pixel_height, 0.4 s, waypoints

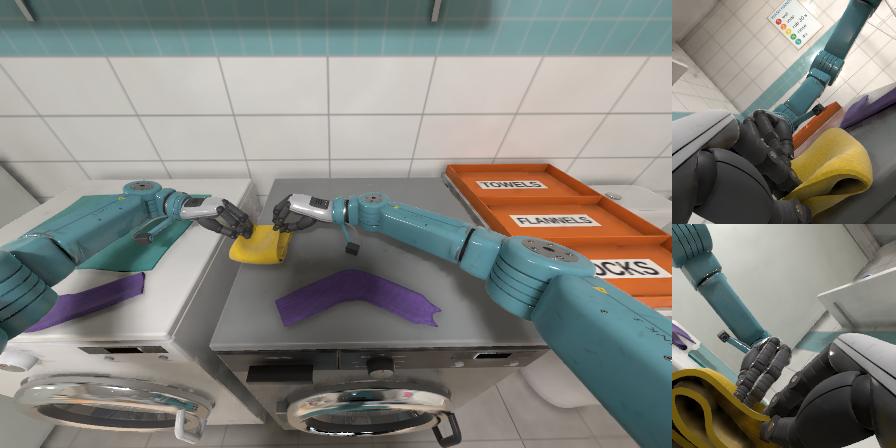R -134 346 402, -74 67 9, -66 -75 9, 0, tips 16 39 125, 21 50 125, 6 49 125. L -217 360 392, 65 76 -2, -76 65 3, 5, tips 15 -32 125, 22 -52 126, 7 -53 127. Base. Head 0 40. Camera 394, 0 65 76, 100 0 0

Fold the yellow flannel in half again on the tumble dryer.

R283224044500500499500t503535482i497477488m498488493 L243232034500499500495t504462482i496525487m497514492 B500500500 E501500
